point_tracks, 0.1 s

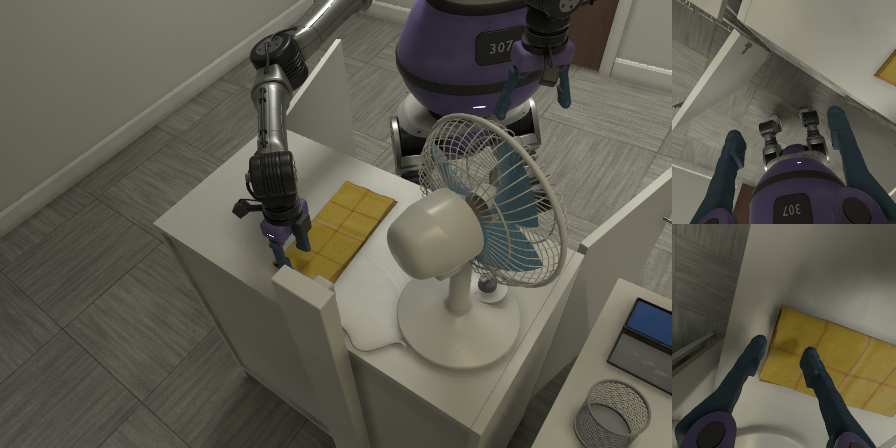R -79 59 989, 10 66 74, 50 -68 54, 44. L 348 -210 921, 13 65 75, -98 18 1, 100. Camera 1617, -13 -65 -75
0: (282.4, 211.0, 0.900)
1: (284.0, 265.9, 0.972)
2: (302.3, 242.1, 1.006)
10: (542.8, 42.9, 0.831)
11: (497.7, 110.5, 0.922)
12: (564.7, 98.2, 0.920)

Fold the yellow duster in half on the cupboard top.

0: (287.2, 196.2, 0.889)
1: (287.3, 256.0, 0.953)
2: (300.2, 230.5, 0.997)
10: (542.8, 42.6, 0.831)
11: (497.7, 110.3, 0.922)
12: (564.7, 98.0, 0.920)
